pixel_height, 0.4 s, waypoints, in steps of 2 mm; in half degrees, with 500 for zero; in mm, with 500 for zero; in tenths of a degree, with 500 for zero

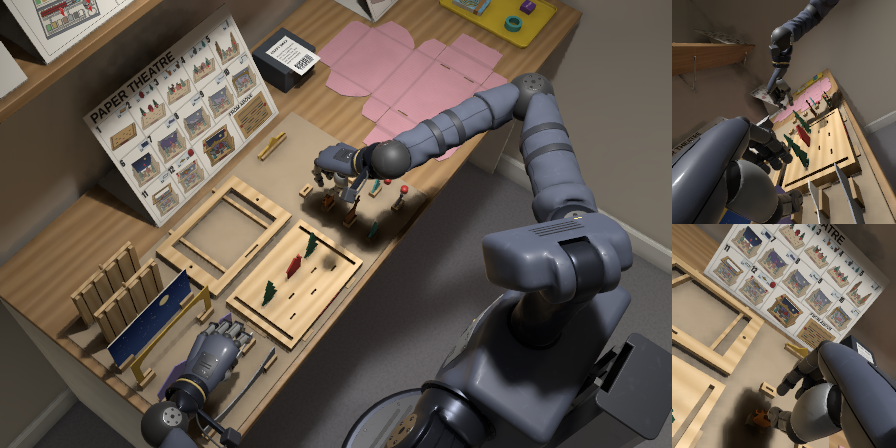R 63 1252 849, -9 99 4, -79 -10 60, 5, tips 15 32 124, 15 62 126, 6 43 74, -10 40 66, -21 39 59. L -98 1246 475, 24 84 48, -36 54 -76, 31, tips 15 -24 124, 21 -70 126, 4 -70 126, -12 -71 122, -27 -72 109. Base. Camera 2194, 6 85 52, 100 -7 0

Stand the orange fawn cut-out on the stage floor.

R329189450501498500501t500500500i500500500m500500499r500500500l500500500 L237350474500500500501t500500500i500500500m500500500l500500500 B500500500
